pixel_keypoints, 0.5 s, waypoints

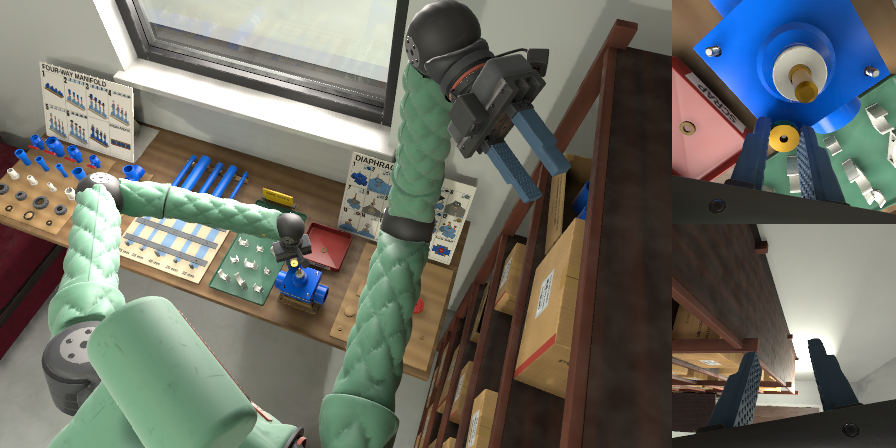R 213 -49 500, 41 83 -38, 20 -49 -85, 40. L -134 126 1548, -1 55 84, -95 26 -17, 23. Base. Camera 1482, 1 -55 -84

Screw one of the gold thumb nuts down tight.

R643304500 L455529500454552507461561493 B500500500
